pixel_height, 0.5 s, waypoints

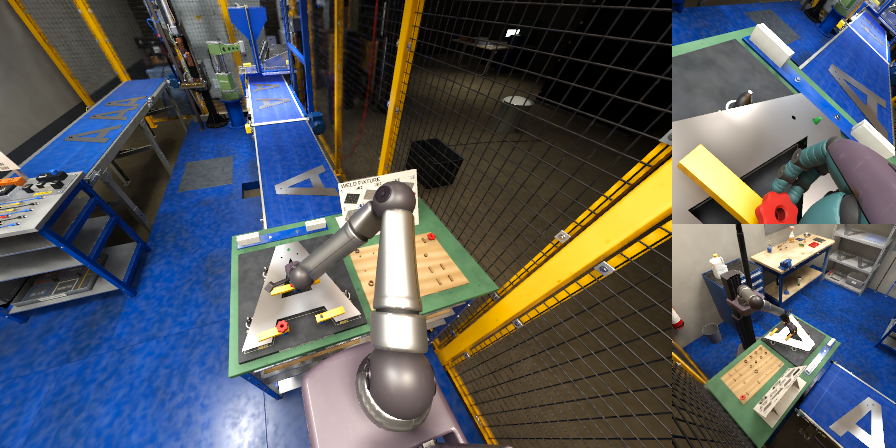R -166 807 451, -1 100 -1, -42 0 91, 33, tips 15 22 124, 24 70 125, 5 70 125, -10 43 56, -22 42 50. Base. Camera 896, 0 72 69, 100 0 0

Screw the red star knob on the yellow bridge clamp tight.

R294281089500644499485t505539484i497482495m500483493r500499500l501500500 B500500500
